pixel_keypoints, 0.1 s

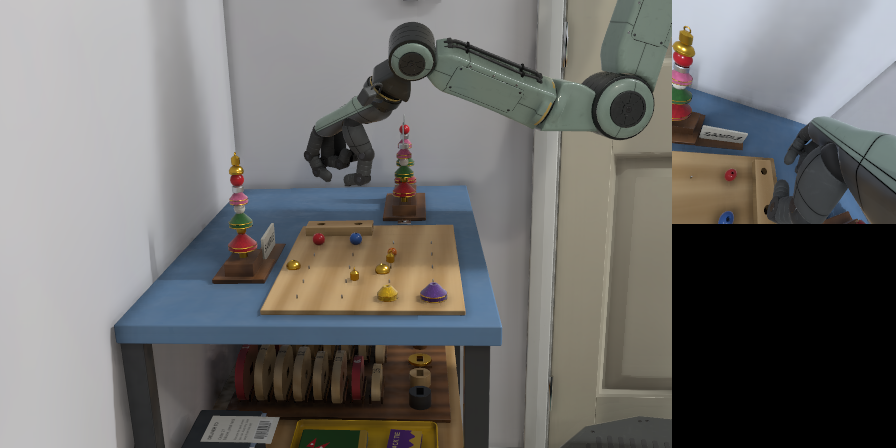R 6 -68 1263, -1 94 33, -77 -22 60, 15, tips 22 33 129, 23 80 130, 8 53 89, -13 49 80. Base. Camera 1155, -4 -96 -29

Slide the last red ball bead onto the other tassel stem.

R493365477499473479485468477t500499501i500501500m500500500r500500500 B500500500
